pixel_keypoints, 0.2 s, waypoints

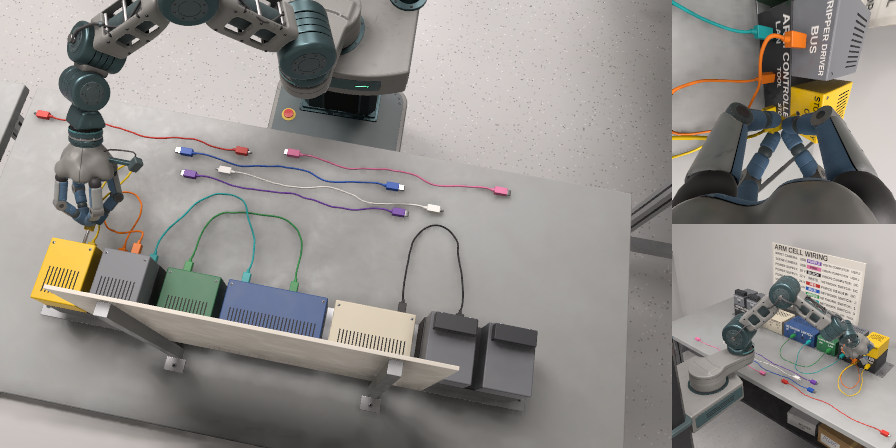R -488 -10 1190, -15 89 43, -78 16 -60, 7, tips 0 -19 155, 9 0 151, 0 8 151, -20 0 156. Base. Camera 1248, 1 -34 -94

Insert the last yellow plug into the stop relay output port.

R251410499257494497247496501t500523487i477500483m500478484r536500475 B500500500
